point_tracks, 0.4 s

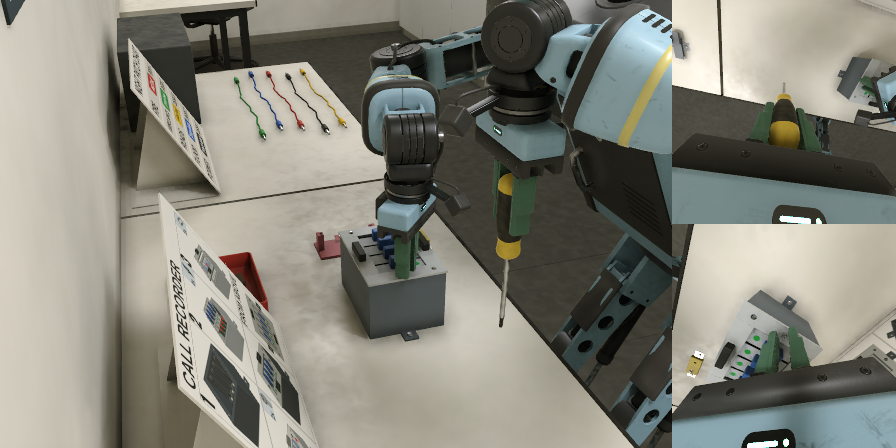R 106 64 1099, 2 87 48, -46 44 -77, 15. L 197 -9 817, 4 88 48, -26 -45 85, 29. Base. Camera 702, -4 -88 -48
0: (407.0, 194.6, 1.040)
1: (409.3, 259.9, 1.112)
2: (400.4, 271.0, 1.085)
10: (518.7, 114.4, 0.759)
11: (500.3, 206.0, 0.837)
12: (520.5, 225.3, 0.796)
base: (0.000, 0.000, 0.000)

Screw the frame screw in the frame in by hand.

0: (407.8, 193.8, 1.041)
1: (403.9, 258.9, 1.114)
2: (406.1, 271.0, 1.083)
10: (518.8, 114.2, 0.759)
11: (506.1, 211.3, 0.825)
12: (514.4, 219.2, 0.808)
